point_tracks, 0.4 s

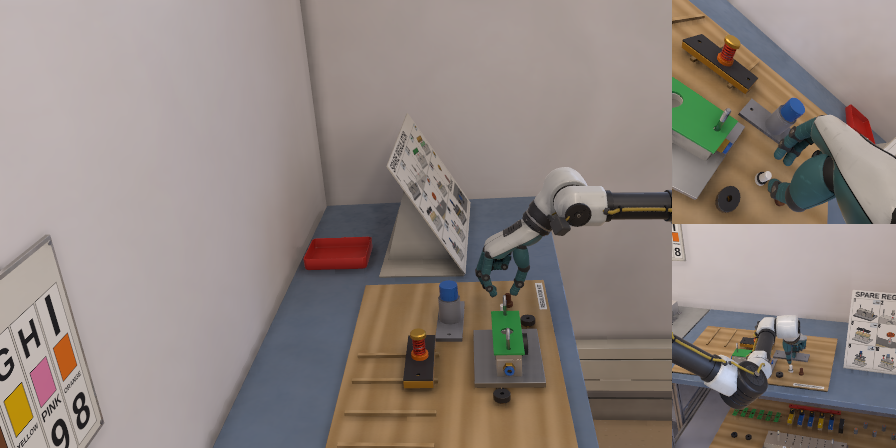R 321 124 1439, 5 92 39, -99 -1 16, 23, tips 15 28 125, 24 66 125, 7 66 126, -10 40 66, -22 39 59. Base. Camera 776, -12 -92 -39
0: (504.7, 230.3, 1.392)
1: (514.0, 287.8, 1.436)
2: (490.9, 287.2, 1.443)
3: (0.015, 0.028, 0.125)
4: (0.024, 0.066, 0.125)
5: (0.007, 0.066, 0.126)
6: (-0.010, 0.040, 0.066)
7: (-0.022, 0.039, 0.059)
base: (0.000, 0.000, 0.000)

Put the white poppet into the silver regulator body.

0: (505.8, 241.4, 1.402)
1: (513.2, 298.2, 1.446)
2: (493.7, 297.6, 1.452)
3: (0.015, 0.031, 0.123)
4: (0.023, 0.066, 0.125)
5: (0.007, 0.065, 0.124)
6: (-0.010, 0.040, 0.067)
7: (-0.021, 0.039, 0.059)
